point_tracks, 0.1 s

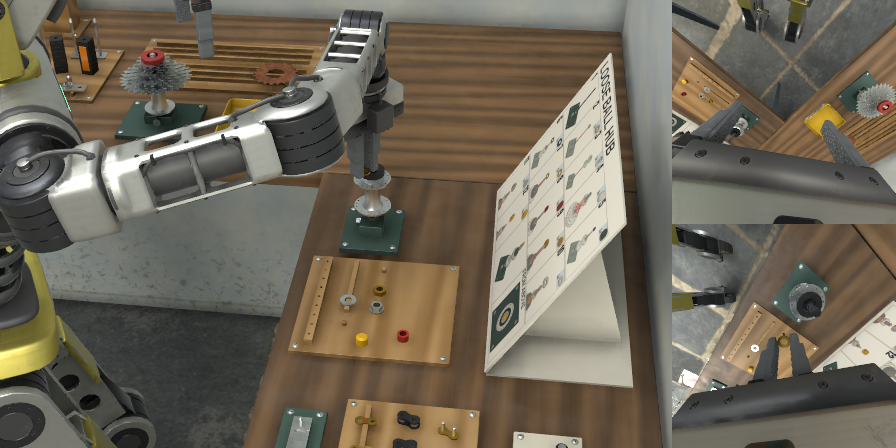R 40 -84 1604, 2 80 60, 75 -41 52, 17. L -201 -274 1589, 3 80 60, -37 -55 75, 110. Base. Camera 1046, -3 -80 -60
0: (362.2, 91.1, 1.532)
1: (353.5, 169.1, 1.594)
2: (372.5, 159.3, 1.613)
10: (184.1, -50.6, 1.518)
11: (181.4, 11.0, 1.638)
12: (206.2, 49.3, 1.540)
base: (0.000, 0.000, 0.000)

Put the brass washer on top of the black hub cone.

0: (367.2, 61.1, 1.542)
1: (361.1, 140.4, 1.603)
2: (374.5, 130.0, 1.624)
10: (184.1, -50.5, 1.518)
11: (181.4, 11.1, 1.638)
12: (206.2, 49.3, 1.540)
